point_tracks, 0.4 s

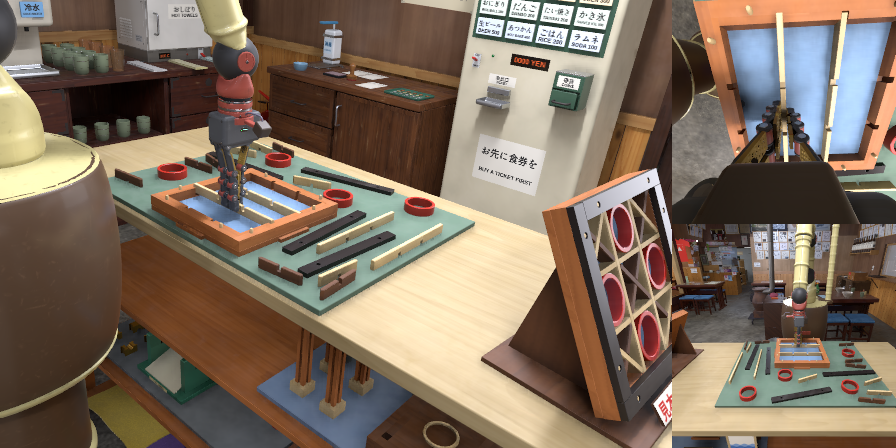R -206 -51 1136, -9 90 42, 65 -27 71, 7. Base. Camera 507, 8 -90 -42
0: (233.8, 140.6, 1.085)
1: (227.9, 199.4, 1.126)
2: (238.2, 196.3, 1.146)
base: (0.000, 0.000, 0.000)

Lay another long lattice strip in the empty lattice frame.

0: (233.0, 145.2, 1.089)
1: (224.5, 204.7, 1.125)
2: (240.2, 199.7, 1.154)
